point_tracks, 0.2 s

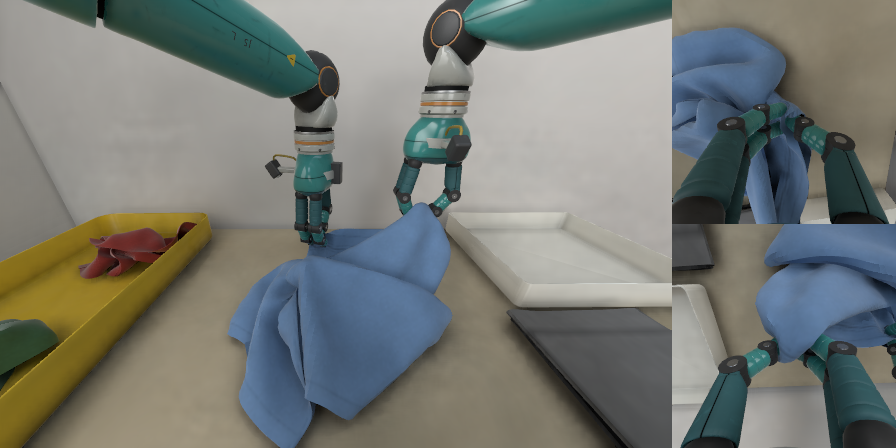R 141 -12 384, 0 90 44, -100 0 -1, 0, tips 0 -5 146, 12 11 147, -12 11 147. L -32 23 422, 0 90 44, 31 -42 85, 0, tips 0 8 145, 12 -5 146, -12 -4 146. Base. Head 0 26. Camera 290, 0 -90 -43
0: (436.5, 136.7, 0.332)
1: (428.9, 215.5, 0.384)
2: (416.5, 215.5, 0.384)
3: (0.000, -0.005, 0.146)
4: (0.012, 0.011, 0.147)
5: (-0.012, 0.011, 0.147)
10: (314.5, 168.1, 0.369)
11: (319.1, 233.3, 0.430)
12: (314.8, 238.6, 0.413)
13: (0.000, 0.008, 0.145)
14: (0.012, -0.005, 0.146)
15: (-0.012, -0.004, 0.146)
base: (0.000, 0.000, 0.000)
head: (-0.001, 0.450)

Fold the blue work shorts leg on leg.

0: (439.6, 118.1, 0.319)
1: (430.7, 201.8, 0.373)
2: (418.0, 201.9, 0.373)
3: (0.000, 0.025, 0.127)
4: (0.012, -0.013, 0.135)
5: (-0.012, -0.014, 0.135)
10: (309.9, 143.6, 0.347)
11: (315.6, 215.5, 0.410)
12: (311.3, 220.4, 0.393)
13: (0.000, -0.020, 0.127)
14: (0.012, 0.017, 0.134)
15: (-0.012, 0.018, 0.134)
